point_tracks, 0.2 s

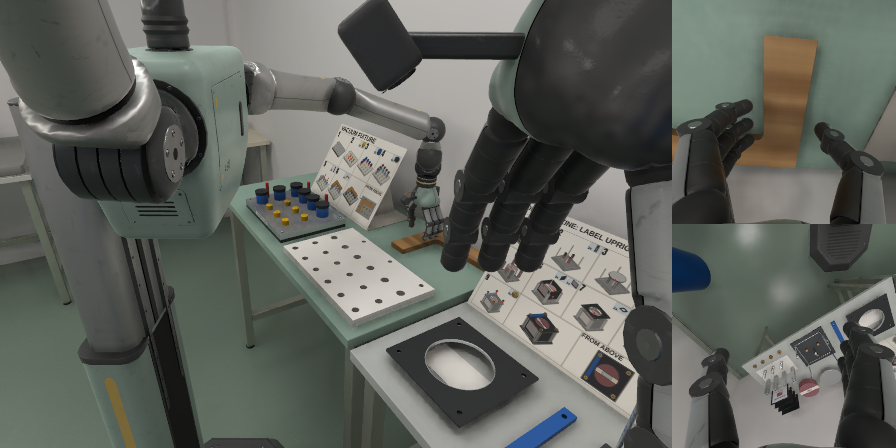R 96 47 183, -1 89 45, 0 -45 89, 126, tips 0 -75 145, 23 74 147, 0 74 147, -23 74 147. L 270 14 1298, -1 90 44, -51 -38 77, 72, tips 0 46 145, 23 -43 147, 0 -44 147, -23 -43 147. Base. Camera 622, 1 -89 -45
0: (642.8, 31.0, 0.129)
1: (671.2, 501.0, 0.117)
2: (492.7, 246.6, 0.248)
3: (0.000, -0.075, 0.145)
4: (0.023, 0.074, 0.147)
5: (0.000, 0.074, 0.147)
6: (-0.023, 0.074, 0.147)
10: (424.1, 192.0, 1.245)
11: (410.8, 221.8, 1.333)
12: (430.1, 233.1, 1.263)
13: (0.000, 0.046, 0.145)
14: (0.023, -0.043, 0.147)
15: (0.000, -0.044, 0.147)
16: (-0.023, -0.043, 0.147)
base: (0.000, 0.000, 0.000)

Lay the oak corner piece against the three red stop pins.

0: (640.2, 30.1, 0.129)
1: (668.7, 499.9, 0.117)
2: (491.6, 246.1, 0.248)
10: (424.5, 193.3, 1.247)
11: (411.4, 222.8, 1.335)
12: (430.6, 234.3, 1.265)
13: (0.000, 0.045, 0.145)
14: (0.023, -0.044, 0.147)
base: (0.000, 0.000, -0.001)
